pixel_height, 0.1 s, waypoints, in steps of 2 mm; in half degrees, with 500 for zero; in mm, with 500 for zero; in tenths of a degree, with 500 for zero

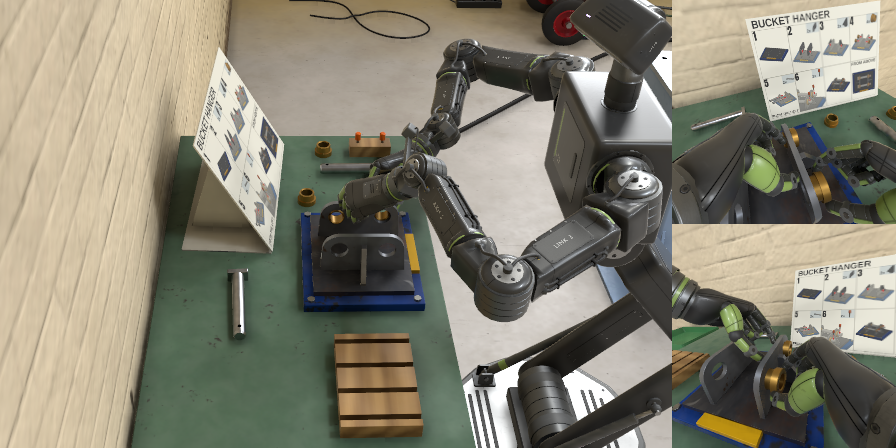R 137 1132 1536, -17 65 -74, -97 -25 0, 21, tips 15 23 125, 15 72 125, 6 45 63, -10 43 56, -22 42 51. L 88 1103 1486, -2 86 50, 100 -1 5, 29, tips 15 -16 124, 16 -78 125, 6 -43 74, -10 -40 66, -21 -39 59. Base. Camera 2072, 2 61 79, 100 -3 0

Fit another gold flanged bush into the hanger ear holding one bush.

R382207470500499500485t502526492i503474491m500499501r500500500l501499500 L360206484500500500501t500501500i500499500m500500499r500499499l500500499 B500500500
